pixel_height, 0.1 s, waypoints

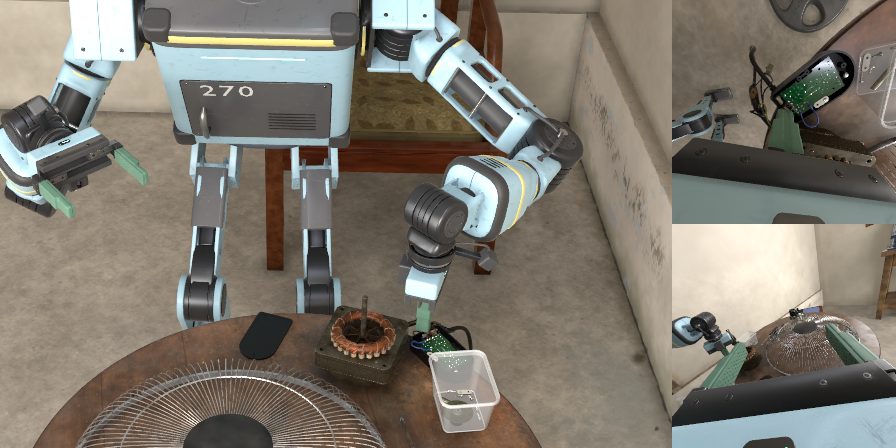R -307 867 1256, 66 7 -75, -75 4 -66, 110. L 165 1093 1244, -1 100 0, -30 0 -95, 0. Camera 1135, 2 59 81, 100 -3 0

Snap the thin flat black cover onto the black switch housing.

R104190268 L428324038500500500500
